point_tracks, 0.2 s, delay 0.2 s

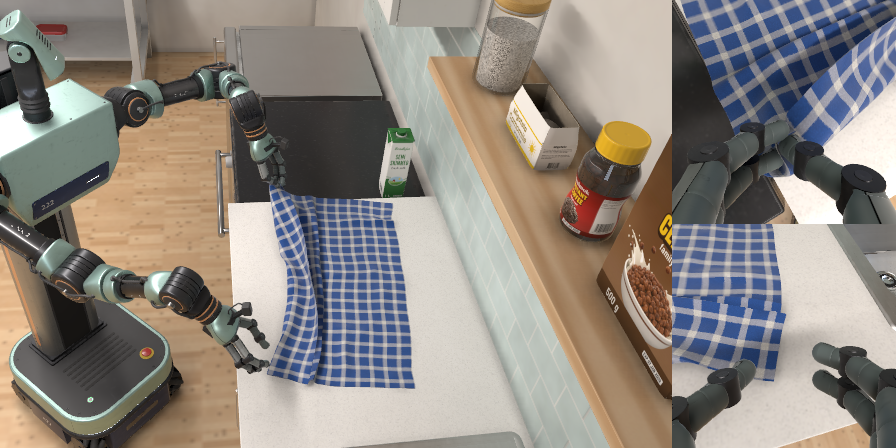R -161 281 1442, 64 64 42, -4 58 -81, 42, tips 0 -30 145, 12 29 146, -12 29 146. L -162 -115 1839, 30 80 52, -41 60 -69, 0, tips 0 5 145, 12 -4 147, -12 -7 145. Camera 2194, 9 -73 -68
0: (221.0, 320.8, 1.391)
1: (262.5, 342.4, 1.467)
2: (258.6, 363.7, 1.417)
3: (0.000, -0.030, 0.145)
4: (0.012, 0.029, 0.146)
5: (-0.012, 0.029, 0.146)
10: (260.8, 143.7, 1.776)
11: (274.6, 183.2, 1.832)
12: (278.0, 179.1, 1.846)
13: (0.000, 0.005, 0.145)
14: (0.012, -0.004, 0.147)
15: (-0.012, -0.007, 0.145)

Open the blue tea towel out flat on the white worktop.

0: (221.1, 320.7, 1.391)
1: (262.5, 342.3, 1.467)
2: (258.6, 363.6, 1.417)
10: (249.3, 152.7, 1.793)
11: (255.9, 191.6, 1.857)
12: (260.1, 187.8, 1.870)
13: (0.000, -0.025, 0.124)
14: (0.012, 0.022, 0.132)
15: (-0.012, 0.014, 0.134)
